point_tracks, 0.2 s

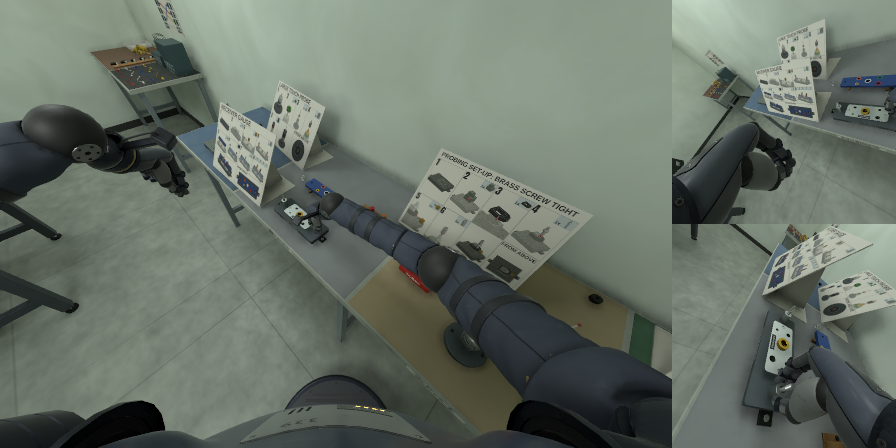R -73 10 814, -1 64 77, -48 -67 56, 13, tips 15 32 125, 24 60 125, 7 59 126, -10 43 56, -22 42 51. L -360 -76 517, 1 64 77, 17 76 -63, 0, tips 15 -45 123, 24 -50 125, 6 -51 125, -10 -43 56, -22 -42 51. Base. Head 0 50. Camera 678, 0 -64 -76
0: (312.7, 202.3, 0.722)
1: (317.0, 229.0, 0.805)
2: (313.1, 222.8, 0.823)
3: (0.015, 0.032, 0.125)
4: (0.024, 0.060, 0.125)
5: (0.007, 0.059, 0.126)
6: (-0.010, 0.043, 0.056)
7: (-0.022, 0.042, 0.051)
10: (144.8, 142.7, 0.425)
11: (177.8, 193.2, 0.511)
12: (180.1, 187.4, 0.524)
13: (0.015, -0.045, 0.123)
14: (0.024, -0.050, 0.125)
15: (0.006, -0.051, 0.125)
16: (-0.010, -0.043, 0.056)
17: (-0.022, -0.042, 0.051)
base: (0.000, 0.000, 0.000)
head: (-0.001, 0.871)

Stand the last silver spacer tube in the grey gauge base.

0: (312.9, 202.6, 0.724)
1: (317.0, 229.1, 0.807)
2: (313.3, 223.2, 0.824)
3: (0.015, 0.031, 0.125)
4: (0.024, 0.061, 0.126)
5: (0.007, 0.060, 0.126)
6: (-0.010, 0.043, 0.055)
7: (-0.021, 0.042, 0.051)
10: (145.0, 142.7, 0.426)
11: (177.9, 193.1, 0.512)
12: (180.2, 187.4, 0.524)
13: (0.017, -0.059, 0.117)
14: (0.021, -0.042, 0.122)
15: (0.005, -0.044, 0.121)
17: (-0.021, -0.042, 0.051)
